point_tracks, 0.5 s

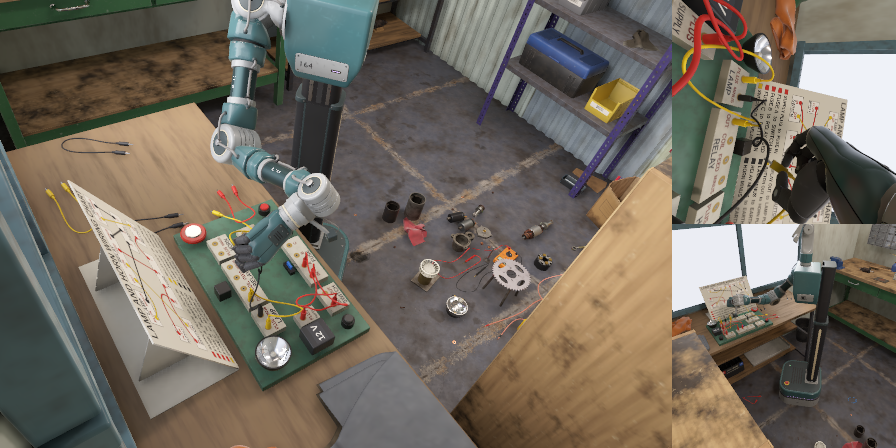R -213 64 1075, -83 19 53, -24 73 -64, 0, tips 18 35 107, 19 56 108, 7 44 65, -10 42 58, -21 41 53. Base. Camera 1791, 14 -66 -74
0: (279.2, 243.1, 1.012)
1: (238.4, 249.1, 1.082)
2: (235.0, 256.3, 1.069)
3: (0.018, 0.035, 0.107)
4: (0.019, 0.056, 0.108)
5: (0.007, 0.044, 0.065)
6: (-0.010, 0.042, 0.058)
7: (-0.021, 0.041, 0.053)
base: (0.000, 0.000, 0.000)

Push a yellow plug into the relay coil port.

0: (274.3, 261.1, 1.032)
1: (233.3, 263.6, 1.100)
2: (229.9, 270.8, 1.087)
3: (0.019, 0.039, 0.105)
4: (0.019, 0.053, 0.107)
6: (-0.010, 0.043, 0.057)
7: (-0.021, 0.041, 0.052)
